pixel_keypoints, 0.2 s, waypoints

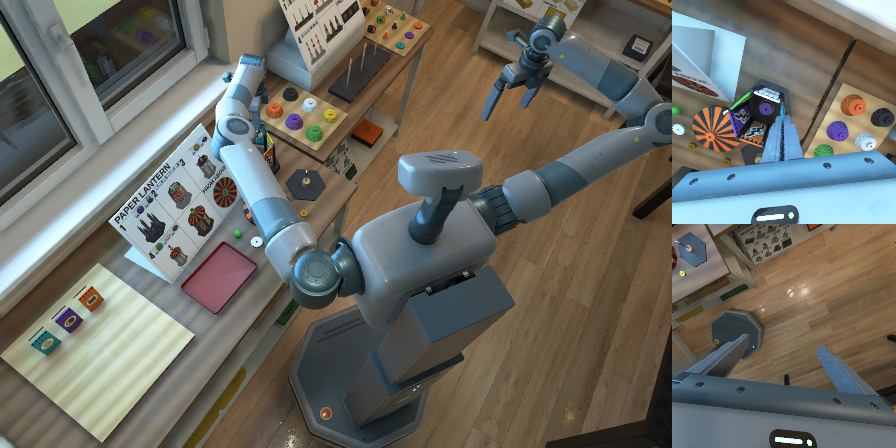R 487 -331 1411, -9 49 86, 90 -32 28, 128. L -272 -341 1685, -9 49 87, 4 -87 50, 3. Base. Camera 1490, 9 -49 -87

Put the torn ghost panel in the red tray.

R685281500646337500687318500 L418297471420334472420339474 B500500500
